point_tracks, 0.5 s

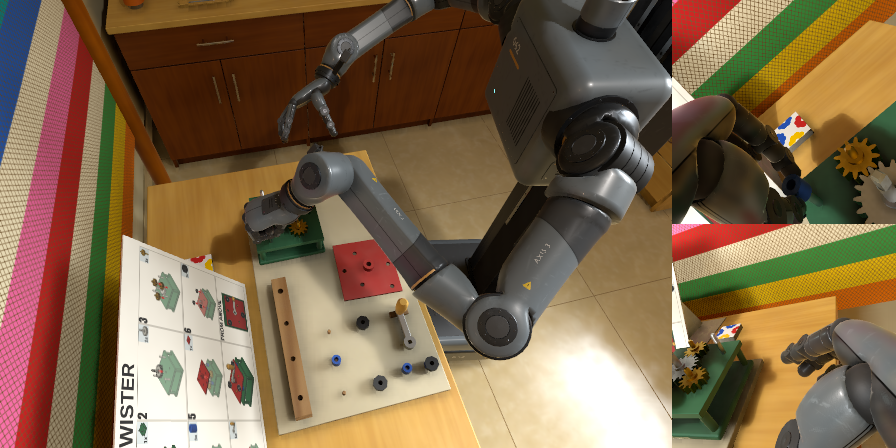R -66 -218 994, 11 99 7, -99 12 -7, 96, tips 17 -13 122, 29 106 123, 6 107 125, -18 107 121. L -138 16 829, -6 53 84, 99 -7 12, 4, tips 17 -31 123, 25 -59 125, 6 -44 67, -13 -41 60. Base. Camera 827, 2 -55 -84
0: (302.1, 82.6, 0.986)
1: (331.7, 130.4, 0.998)
2: (284.0, 135.3, 0.990)
3: (0.017, -0.013, 0.122)
4: (0.029, 0.106, 0.123)
5: (0.006, 0.107, 0.125)
6: (-0.018, 0.107, 0.121)
10: (261.6, 196.0, 0.728)
11: (272.8, 230.5, 0.830)
12: (260.7, 231.4, 0.828)
13: (0.017, -0.031, 0.123)
14: (0.025, -0.059, 0.125)
15: (0.006, -0.044, 0.067)
16: (-0.013, -0.041, 0.060)
base: (0.000, 0.000, 0.000)

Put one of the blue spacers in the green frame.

10: (263.1, 201.9, 0.744)
11: (272.9, 235.1, 0.847)
12: (263.1, 235.9, 0.844)
13: (0.018, -0.036, 0.122)
14: (0.025, -0.054, 0.124)
15: (0.006, -0.044, 0.066)
16: (-0.013, -0.042, 0.060)
